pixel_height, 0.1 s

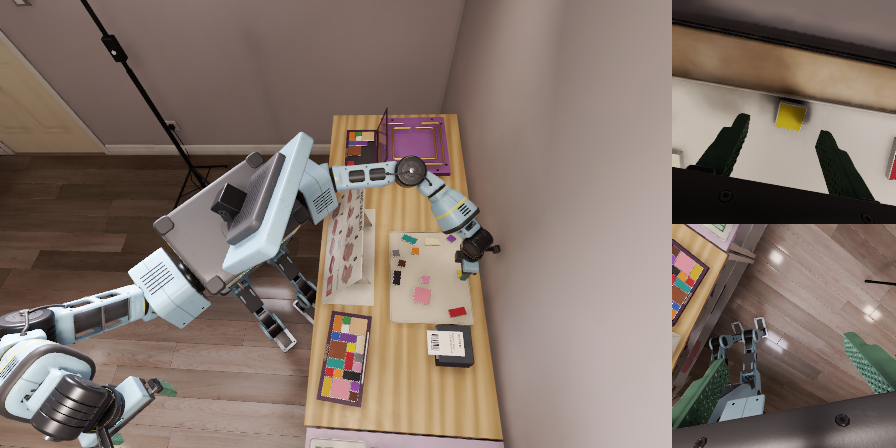R -437 781 42, 0 100 0, -73 0 -69, 110. L 370 1263 537, 0 100 0, -11 0 -99, 64. Base. Camera 1310, -6 86 51, 100 7 0

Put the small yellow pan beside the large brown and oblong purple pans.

R143413530 L463270040499500500500 B500500500
